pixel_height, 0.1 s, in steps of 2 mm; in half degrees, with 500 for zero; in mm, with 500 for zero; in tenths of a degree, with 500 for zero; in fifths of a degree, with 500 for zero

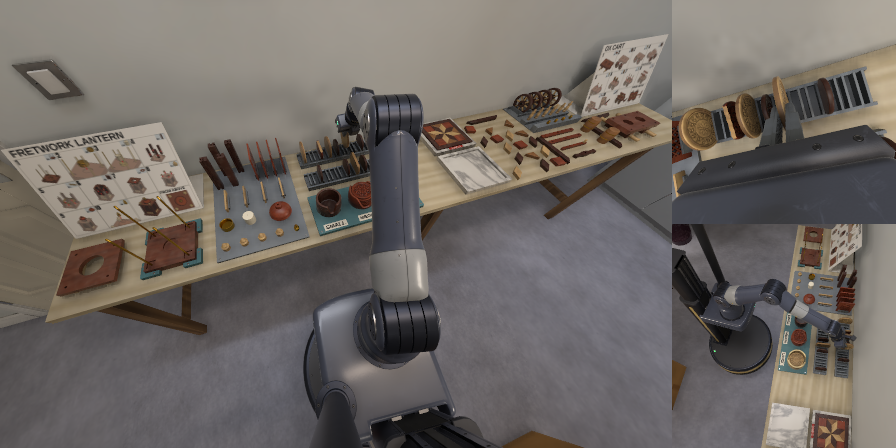R 42 567 803, -17 85 50, 95 0 32, 8. Base. Head -12 57. Camera 1486, 0 84 54, 100 0 0

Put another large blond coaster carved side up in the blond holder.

R346124479502498497492 B500500500
